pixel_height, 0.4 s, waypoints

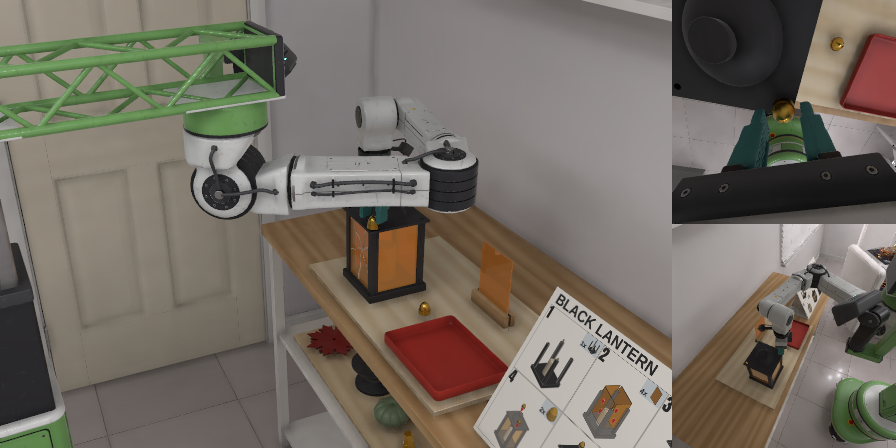R 76 714 1511, 0 100 0, 72 0 -69, 36. Base. Camera 949, 0 44 90, 100 1 0

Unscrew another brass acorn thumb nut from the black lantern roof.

R372222212501500500500 B500500500
